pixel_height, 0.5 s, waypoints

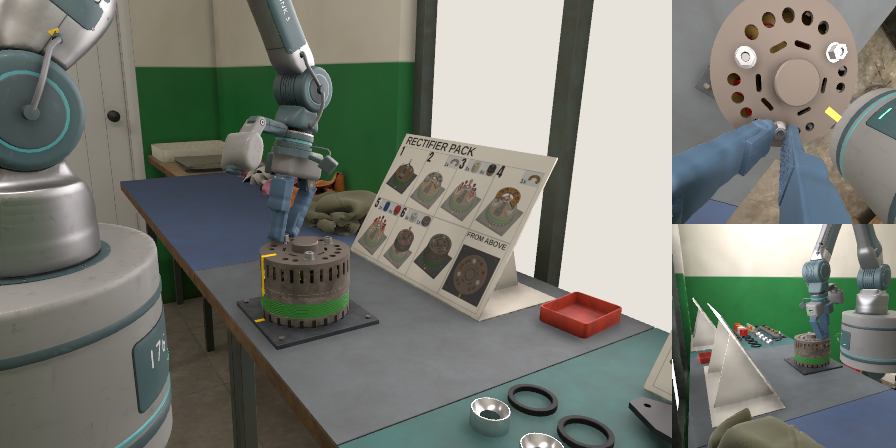R -98 265 875, -17 97 -20, -62 -26 -74, 12. Camera 399, 0 27 96, 100 0 0

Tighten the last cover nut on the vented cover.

R278232134500542500497
